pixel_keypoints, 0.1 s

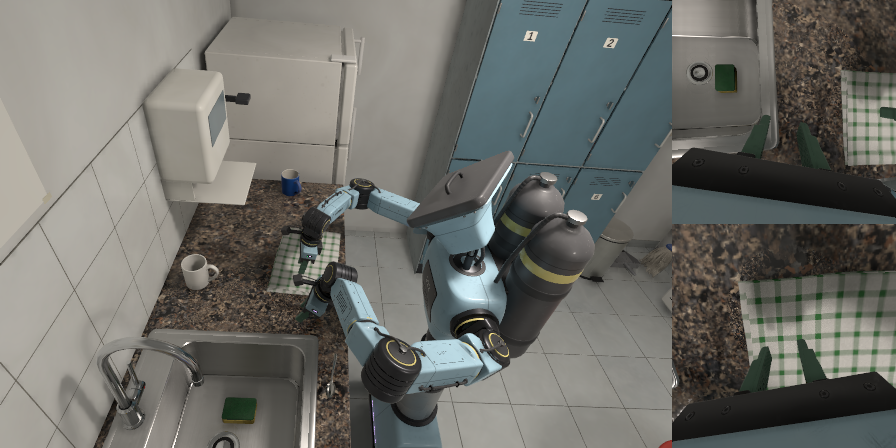R -118 143 1358, -28 74 62, -8 -66 75, 37. L -97 255 1154, -52 57 64, 25 -61 75, 38. Camera 1064, 8 -76 -65

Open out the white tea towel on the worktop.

R465522496454568492453550492 L486601500469618500463641500
